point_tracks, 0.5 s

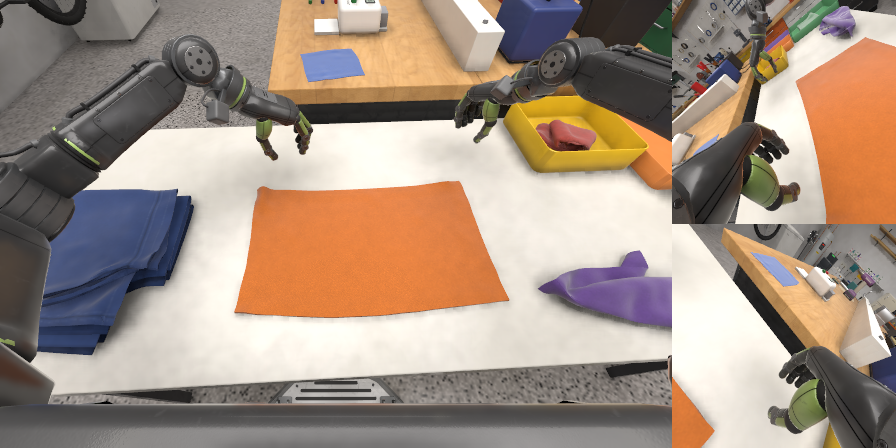R 308 -217 655, 0 55 83, -41 -76 50, 42, tips 15 18 125, 21 76 125, 4 75 125, -13 76 122, -28 78 109. L -100 -152 589, 6 55 83, -95 30 -13, 43, tips 15 -18 124, 21 -76 126, 4 -76 125, -13 -76 122, -28 -78 109. Base. Head 0 55. Camera 508, 0 -57 -82
0: (492.7, 77.7, 0.555)
1: (477.5, 136.8, 0.640)
2: (460.0, 120.9, 0.671)
3: (0.015, 0.018, 0.125)
4: (0.021, 0.076, 0.125)
5: (0.004, 0.075, 0.125)
6: (-0.013, 0.076, 0.122)
7: (-0.028, 0.078, 0.109)
10: (273.0, 96.4, 0.489)
11: (271.9, 153.8, 0.585)
12: (301.4, 145.8, 0.593)
13: (0.015, -0.018, 0.124)
14: (0.021, -0.076, 0.126)
15: (0.004, -0.076, 0.125)
16: (-0.013, -0.076, 0.122)
17: (-0.028, -0.078, 0.109)
base: (0.000, 0.000, 0.000)
head: (-0.001, 0.961)

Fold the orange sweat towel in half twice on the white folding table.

0: (492.7, 87.8, 0.540)
1: (480.5, 145.9, 0.626)
2: (456.4, 132.7, 0.651)
3: (0.015, 0.019, 0.125)
10: (321.3, 123.3, 0.453)
11: (310.1, 179.6, 0.548)
12: (341.0, 172.2, 0.556)
